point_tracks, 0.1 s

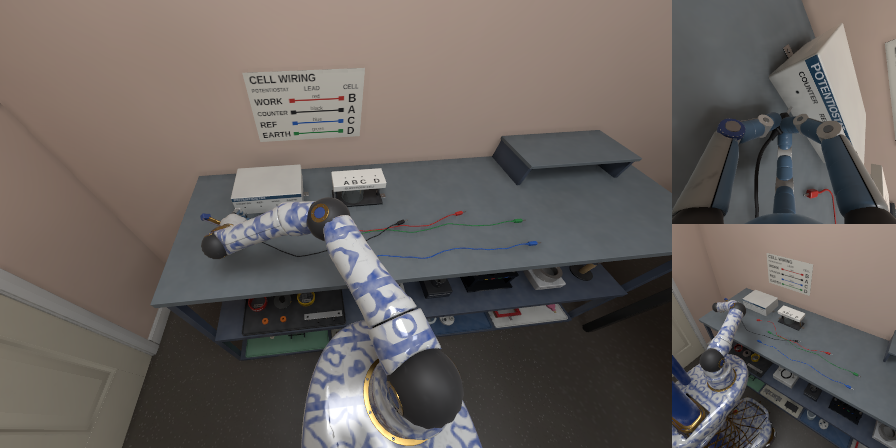R -334 -18 895, -8 -29 95, 84 -54 -10, 4, tips 0 -12 146, 3 2 142, -12 8 146. Base. Camera 726, 0 -64 -77
0: (231.9, 228.4, 0.781)
1: (239.9, 219.7, 0.896)
2: (245.2, 216.1, 0.894)
3: (0.000, -0.012, 0.146)
4: (0.003, 0.002, 0.142)
5: (-0.012, 0.008, 0.146)
base: (0.000, 0.000, 0.000)

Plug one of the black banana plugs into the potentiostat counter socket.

0: (231.0, 224.7, 0.788)
1: (239.0, 216.0, 0.903)
2: (243.4, 213.0, 0.901)
3: (-0.001, 0.001, 0.140)
4: (0.002, 0.002, 0.141)
5: (0.000, -0.007, 0.137)
